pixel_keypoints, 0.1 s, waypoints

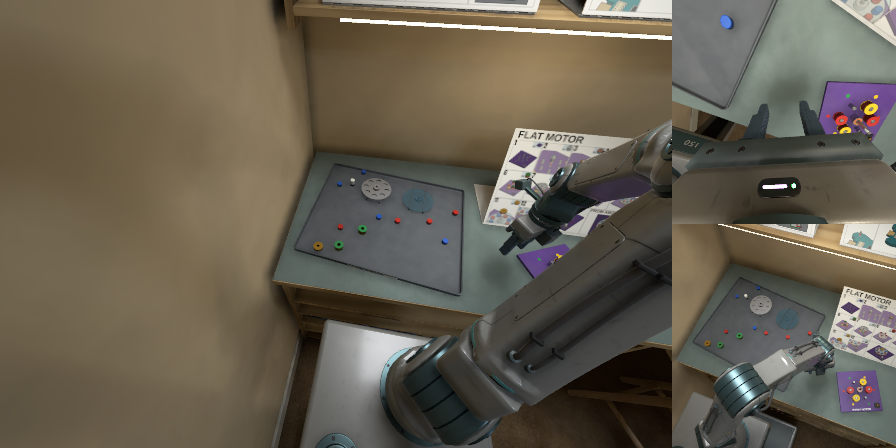R 462 59 662, 0 60 80, 94 -28 21, 44. Base. Camera 683, 0 -60 -80

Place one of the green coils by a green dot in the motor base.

R660475534627524527646512530 B500500500
